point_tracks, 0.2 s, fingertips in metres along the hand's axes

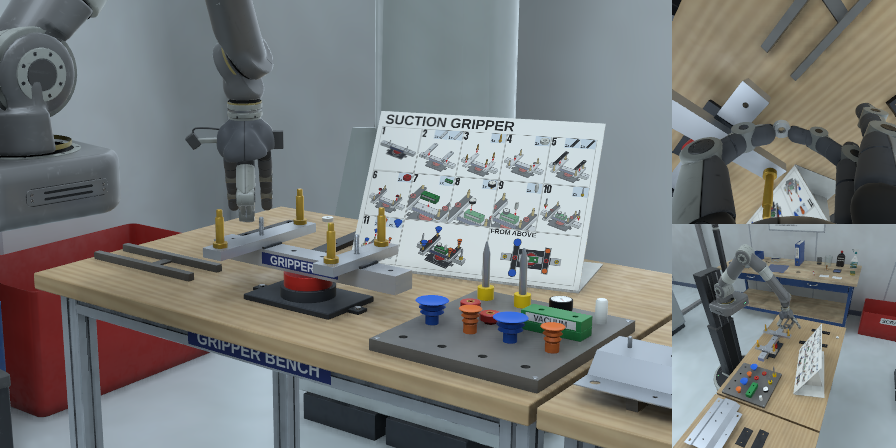R -154 -14 1968, 1 96 27, -3 -27 96, 14, tips 0 -23 158, 30 101 174, 0 15 161, -30 100 174. Base. Camera 555, -1 -97 -24
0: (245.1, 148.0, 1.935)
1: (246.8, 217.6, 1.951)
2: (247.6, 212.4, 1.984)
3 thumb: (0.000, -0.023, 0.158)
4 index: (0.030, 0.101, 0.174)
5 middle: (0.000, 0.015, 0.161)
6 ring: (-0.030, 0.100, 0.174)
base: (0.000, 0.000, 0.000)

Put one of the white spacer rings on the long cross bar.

0: (251.6, 135.2, 1.886)
1: (253.0, 205.7, 1.908)
2: (253.5, 202.8, 1.928)
3 thumb: (0.000, -0.021, 0.157)
5 middle: (0.000, 0.010, 0.158)
